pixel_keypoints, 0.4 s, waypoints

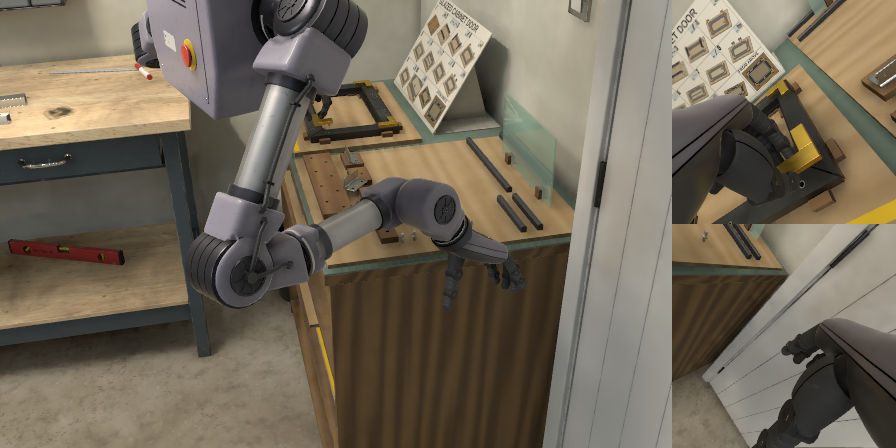R 232 113 1271, 8 90 43, 84 -29 46, 96, tips 15 -12 123, 26 105 124, 5 106 125, -16 106 122, -40 102 103. L -56 -286 2004, 6 82 57, -97 18 -15, 12, tips 15 -34 124, 22 -61 126, 5 -61 125, -12 -42 56, -28 -39 51. Base. Camera 843, -4 -86 -51

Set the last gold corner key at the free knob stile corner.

R637503500610617500662582500 L473279510472345506479344505t502479492i499512496m500511495r500501500l500500501 B500500500
